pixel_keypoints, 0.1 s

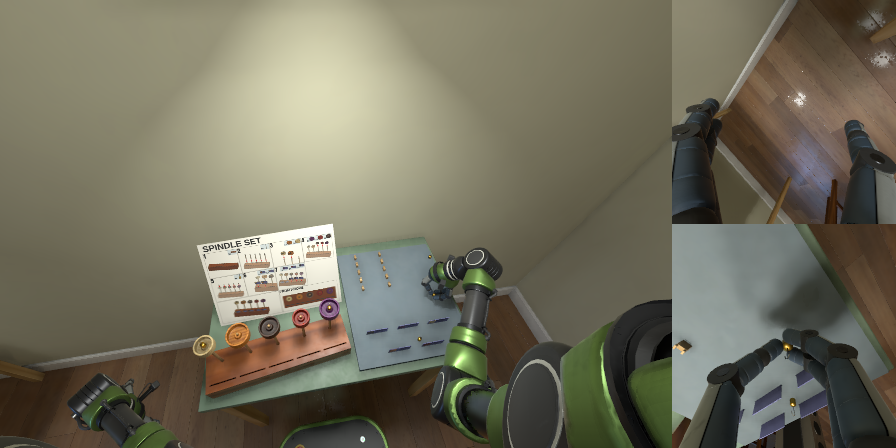R 335 235 914, 0 66 75, 89 34 -30, 1, tips 0 -9 146, 12 7 146, -12 10 147. L -595 550 815, -33 41 85, 67 74 -9, 126, tips 0 75 145, 12 -74 147, -12 -74 147. Base. Head -9 49. Camera 1716, 0 -66 -75

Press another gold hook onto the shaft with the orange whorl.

R599569468587596469590598473t500503498i500499499m500495498 B500500500
